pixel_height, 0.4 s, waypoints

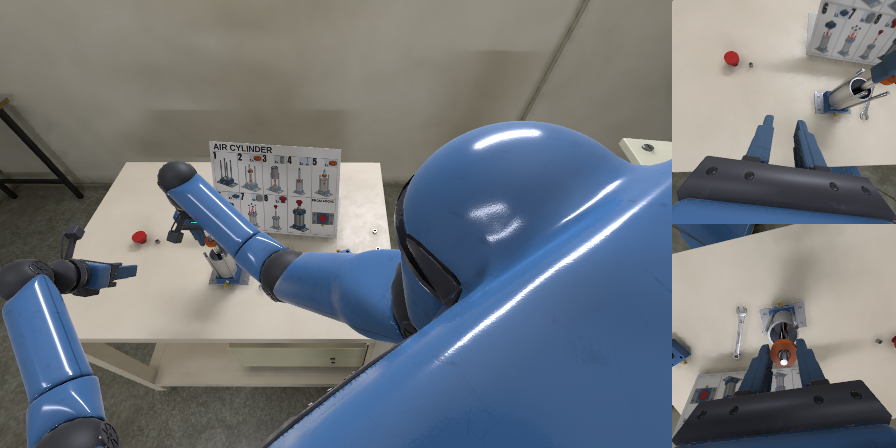R -334 681 478, 0 100 0, -100 0 0, 35. L -521 670 380, 9 82 56, 99 0 -16, 30. Base. Head -48 52. Camera 877, 0 79 62, 100 0 0

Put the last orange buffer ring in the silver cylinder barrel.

R212242182500500500465 L123269207 B500500500 E500500
